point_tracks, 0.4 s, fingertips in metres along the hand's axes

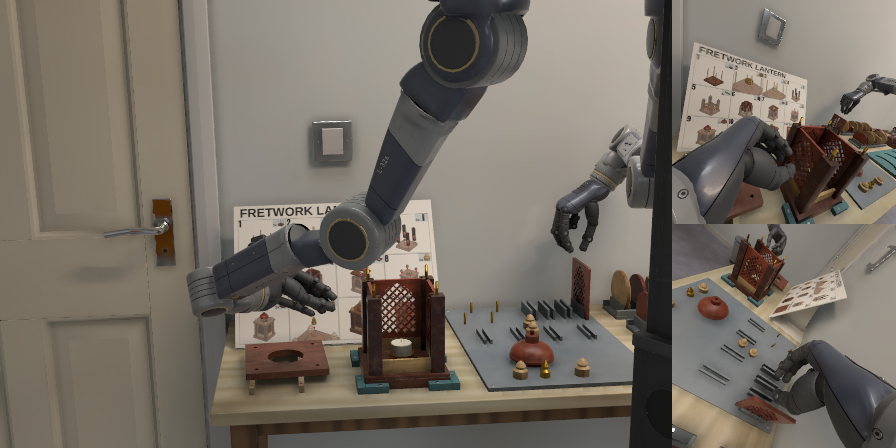R 504 44 1713, 2 98 21, -100 3 -6, 15, tips 15 32 125, 24 62 126, 7 62 126, -10 40 66, -21 39 59. L -15 136 1429, 87 43 23, 3 42 -91, 11, tips 15 -34 124, 21 -60 126, 4 -60 125, -12 -60 122, -28 -62 109. Base. Camera 581, -3 -98 -21
0: (577.4, 187.9, 1.688)
1: (583.1, 243.9, 1.714)
2: (566.8, 244.4, 1.712)
3 thumb: (0.015, 0.032, 0.125)
4 index: (0.024, 0.062, 0.126)
5 middle: (0.007, 0.062, 0.126)
6 ring: (-0.010, 0.040, 0.066)
7 little: (-0.021, 0.039, 0.059)
10: (265.6, 272.1, 1.402)
11: (326.9, 305.0, 1.415)
12: (326.5, 296.1, 1.443)
13 thumb: (0.015, -0.034, 0.124)
14 index: (0.021, -0.060, 0.126)
15 middle: (0.004, -0.060, 0.125)
16 ring: (-0.012, -0.060, 0.122)
17 little: (-0.028, -0.062, 0.109)
base: (0.000, 0.000, 0.000)

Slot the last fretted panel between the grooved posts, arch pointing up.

0: (585.3, 191.8, 1.711)
1: (591.0, 246.9, 1.738)
2: (574.9, 247.6, 1.736)
3 thumb: (0.014, 0.032, 0.125)
5 middle: (0.007, 0.062, 0.125)
6 ring: (-0.010, 0.041, 0.066)
10: (265.6, 272.2, 1.402)
11: (326.9, 305.0, 1.416)
12: (326.6, 296.2, 1.443)
15 middle: (0.004, -0.059, 0.126)
